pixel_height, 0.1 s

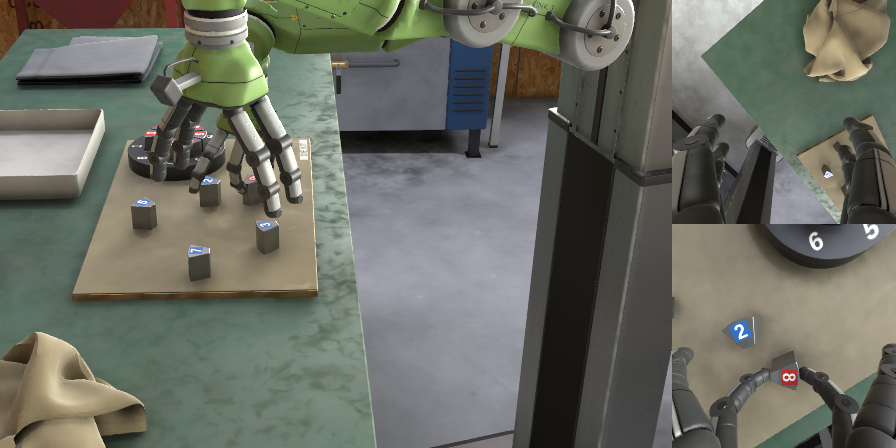R -147 687 1459, -9 99 6, 56 0 83, 126, tips 18 -98 131, 18 104 128, -18 24 147, -18 -24 147. L -112 438 921, 0 100 0, -84 0 54, 126, tips 18 74 147, 18 -74 147, -18 -74 147, -18 74 147. Base. Camera 739, 0 47 88, 100 -1 0

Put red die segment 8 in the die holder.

R242176052t500500500i500500500m500481494r500519495
